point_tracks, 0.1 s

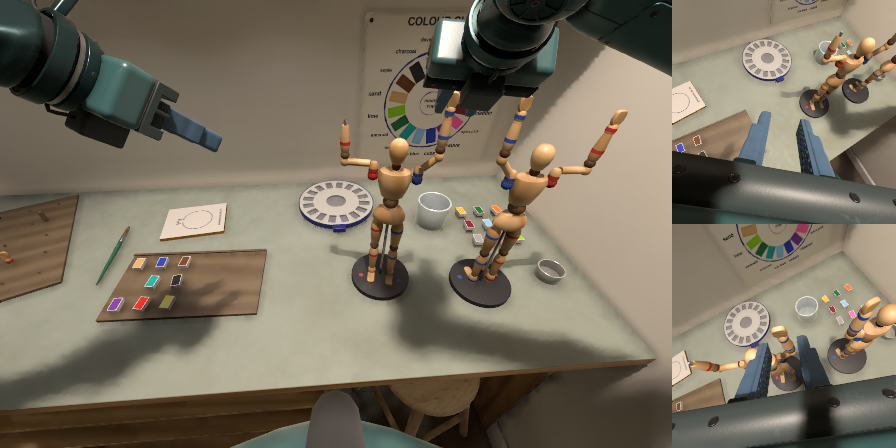R 160 -159 398, 10 7 99, 98 15 -11, 30. L -163 -105 357, 41 15 90, 82 38 -43, 30. Base. Head 0 41. Camera 548, 0 -75 -66
0: (494.9, 43.1, 0.279)
1: (436.7, 101.1, 0.401)
2: (474.9, 105.1, 0.395)
10: (79.3, 75.1, 0.248)
11: (211.3, 140.3, 0.346)
12: (185.1, 129.6, 0.367)
base: (0.000, 0.000, 0.000)
head: (-0.002, 0.720)

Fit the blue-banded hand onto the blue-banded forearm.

0: (513.9, 46.7, 0.258)
1: (445.4, 106.8, 0.380)
2: (485.7, 110.4, 0.376)
10: (79.5, 75.3, 0.248)
11: (211.5, 140.4, 0.346)
12: (185.2, 129.7, 0.367)
